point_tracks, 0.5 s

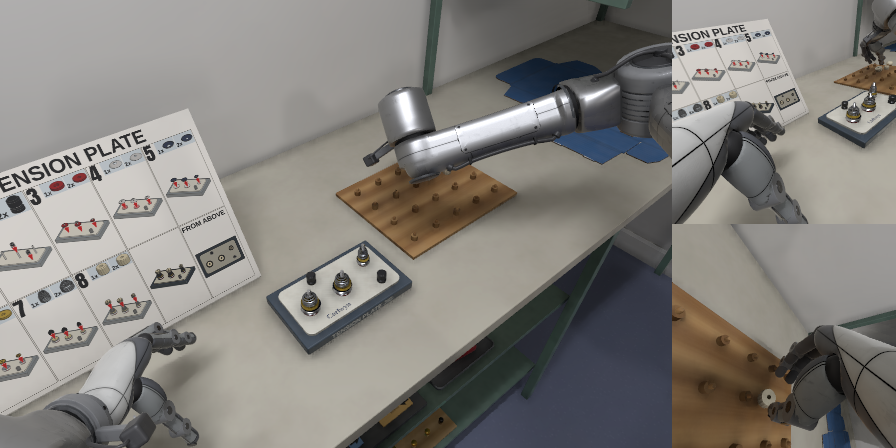R 174 -130 926, 50 52 69, -22 -70 68, 34, tips 14 26 135, 25 75 135, 6 76 135, -11 44 71. L -185 200 564, 41 46 79, 32 74 -60, 104, tips 9 10 133, 25 -112 135, 6 -113 135, -11 -113 131. Base. Camera 601, -4 -73 -68
0: (395.9, 119.9, 0.842)
1: (424.4, 167.6, 0.907)
2: (415.2, 151.9, 0.944)
3: (0.014, 0.026, 0.135)
4: (0.025, 0.075, 0.135)
5: (0.006, 0.076, 0.135)
6: (-0.011, 0.044, 0.071)
10: (109.7, 362.4, 0.470)
11: (193.2, 433.6, 0.527)
12: (181.2, 339.3, 0.601)
13: (0.009, 0.010, 0.133)
14: (0.025, -0.112, 0.135)
15: (0.006, -0.113, 0.135)
16: (-0.011, -0.113, 0.131)
base: (0.000, 0.000, 0.000)

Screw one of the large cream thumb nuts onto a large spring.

0: (397.2, 122.2, 0.846)
1: (425.4, 169.6, 0.911)
2: (416.2, 153.8, 0.948)
4: (0.025, 0.076, 0.136)
6: (-0.011, 0.043, 0.071)
10: (109.9, 362.1, 0.470)
11: (193.3, 433.5, 0.527)
12: (181.4, 339.2, 0.601)
